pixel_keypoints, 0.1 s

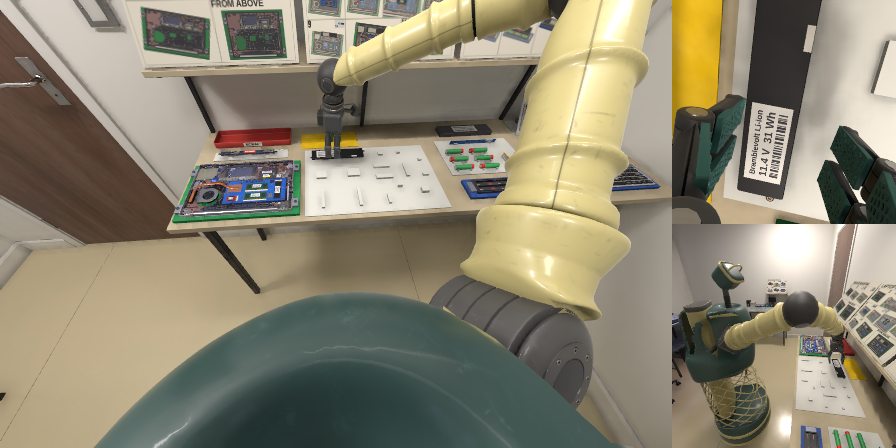R -10 -279 802, -1 49 87, -5 87 -49, 70. Base. Head -27 54. Camera 541, 0 -59 -81

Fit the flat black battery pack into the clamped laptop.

R500337517499369515501395516 B500500500
